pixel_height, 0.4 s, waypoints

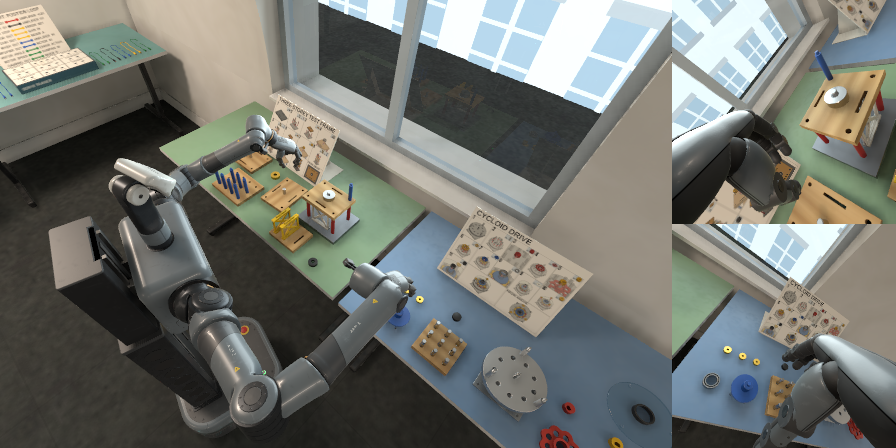R 177 902 473, 0 100 0, 85 0 52, 96, tips 17 -13 122, 29 106 123, 6 107 125, -18 107 121. L -164 957 1094, 1 100 4, -95 2 -32, 33, tips 17 -22 123, 26 -72 125, 6 -72 125, -13 -41 66. Base. Camera 1207, 2 78 63, 100 -3 0

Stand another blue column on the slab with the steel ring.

R386293305500500500500 L258160212498501501499t500500500i500500500m500500499r500500500 B500500500
